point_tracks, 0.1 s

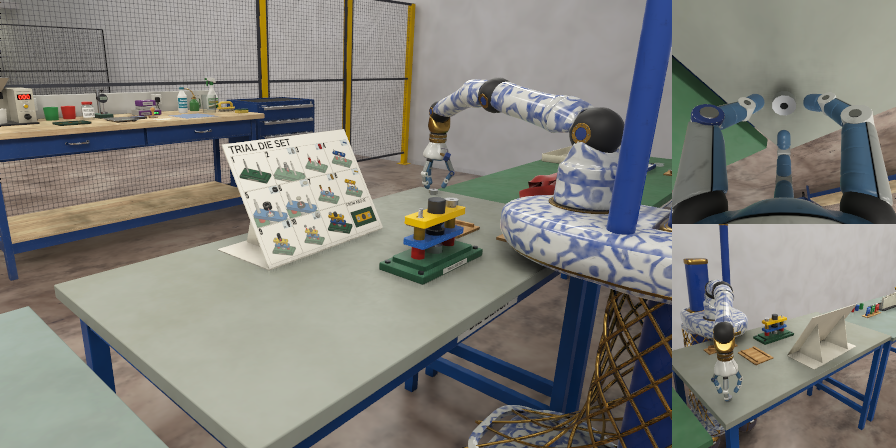R 348 -145 1816, -2 94 34, -95 -13 29, 52, tips 0 -34 147, 29 17 146, -30 17 146. Base. Camera 442, 1 -95 -30
0: (435.9, 148.9, 1.776)
1: (443.1, 183.4, 1.806)
2: (422.7, 181.3, 1.827)
3: (0.000, -0.034, 0.147)
4: (0.029, 0.017, 0.146)
5: (-0.030, 0.017, 0.146)
base: (0.000, 0.000, 0.000)

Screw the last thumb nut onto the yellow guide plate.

0: (435.7, 153.3, 1.779)
1: (442.7, 187.7, 1.808)
2: (422.6, 185.3, 1.832)
